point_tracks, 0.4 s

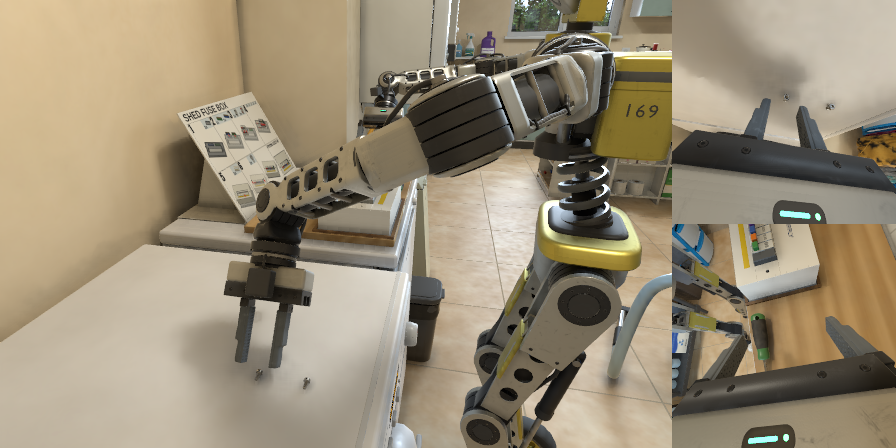R 124 -215 1267, -16 95 -27, -97 -9 23, 110. L -104 177 599, -13 97 -18, 97 9 -23, 37. Base. Camera 1277, -1 -92 -39
0: (383.8, 110.2, 1.299)
1: (401.4, 148.7, 1.252)
2: (356.1, 146.2, 1.282)
10: (271.8, 266.1, 0.621)
11: (277.8, 358.0, 0.592)
12: (238.1, 351.4, 0.605)
base: (0.000, 0.000, 0.000)

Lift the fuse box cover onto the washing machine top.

0: (383.9, 110.1, 1.299)
1: (401.4, 148.6, 1.252)
2: (356.1, 146.1, 1.282)
10: (279.4, 237.2, 0.628)
11: (294.4, 326.5, 0.613)
12: (245.9, 319.1, 0.630)
